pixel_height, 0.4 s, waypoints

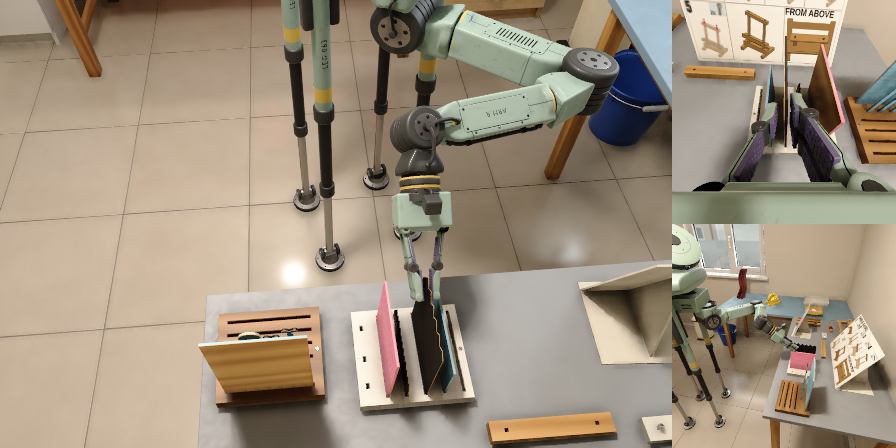R 127 794 446, 4 56 -83, -100 -5 -8, 15. Base. Camera 924, -1 81 58, 100 1 0

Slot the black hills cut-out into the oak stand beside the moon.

R424288130500500500485 B500500500
